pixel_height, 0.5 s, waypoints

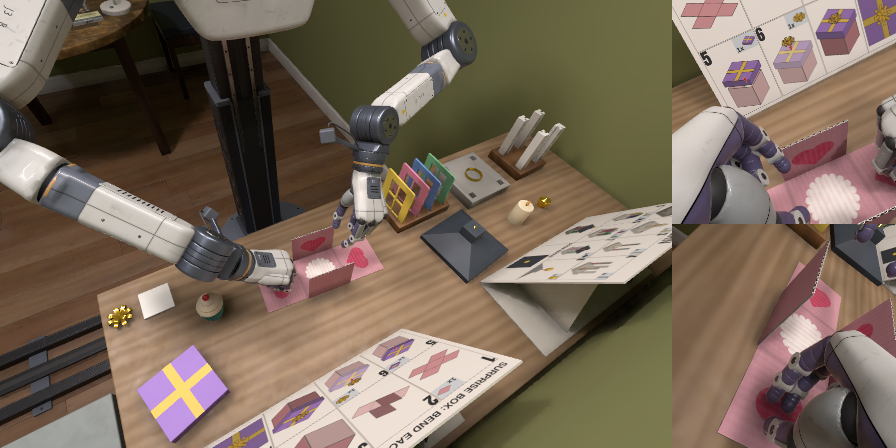R -82 670 338, 0 100 0, 92 0 38, 9, tips 15 35 124, 24 59 125, 6 59 125, -10 40 66, -21 39 59. L 55 563 398, -38 92 -11, -38 -4 92, 19, tips 15 -23 125, 15 -70 126, 7 -44 75, -10 -40 67, -21 -39 60. Camera 687, 6 80 60, 100 -8 0

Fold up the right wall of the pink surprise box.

R273281010501500500505t499495501i500500500m500500500r500500500l500500500 L331224102483495528481t501489498i501511498m500500498r500500498l500500499
